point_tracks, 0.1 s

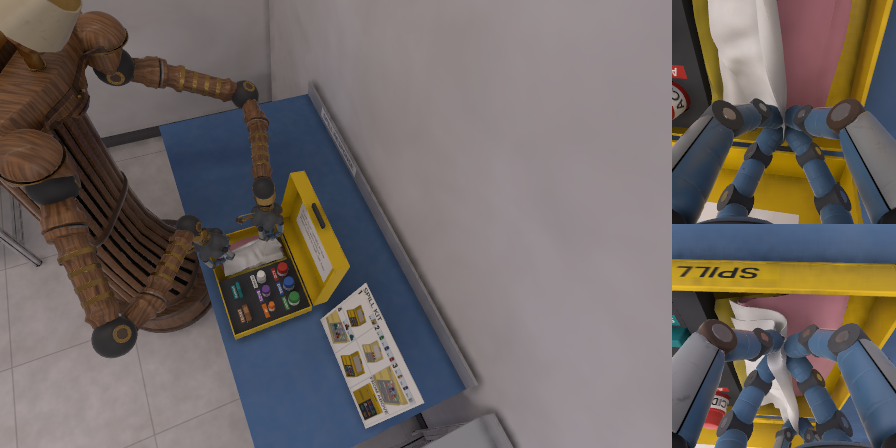R -445 128 1605, 18 42 89, 35 -87 34, 9, tips 0 -15 176, 11 2 173, 1 13 174, -14 1 175. L -273 42 1658, -5 60 80, -93 -31 17, 6, tips 0 14 178, 13 0 177, 2 -11 176, -11 3 175. Base. Camera 2392, 11 -49 -86
0: (209.9, 243.7, 1.499)
1: (222.0, 258.2, 1.601)
2: (225.2, 251.7, 1.610)
3: (0.000, -0.015, 0.176)
4: (0.011, 0.002, 0.173)
5: (0.001, 0.013, 0.174)
6: (-0.014, 0.001, 0.175)
10: (266.4, 215.2, 1.562)
11: (266.0, 232.2, 1.660)
12: (271.6, 234.1, 1.655)
13: (0.000, 0.014, 0.178)
14: (0.013, 0.000, 0.177)
15: (0.002, -0.011, 0.176)
16: (-0.011, 0.003, 0.175)
base: (0.000, 0.000, 0.000)

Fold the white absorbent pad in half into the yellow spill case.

0: (209.4, 243.1, 1.512)
1: (221.9, 256.6, 1.616)
2: (224.1, 252.2, 1.622)
3: (0.000, -0.009, 0.173)
4: (0.005, 0.000, 0.169)
5: (0.000, 0.004, 0.169)
6: (-0.004, 0.000, 0.169)
10: (265.6, 214.8, 1.584)
11: (265.8, 231.7, 1.681)
12: (270.1, 233.3, 1.678)
13: (0.000, 0.008, 0.174)
14: (0.003, 0.000, 0.171)
15: (0.000, -0.003, 0.171)
16: (-0.004, 0.000, 0.171)
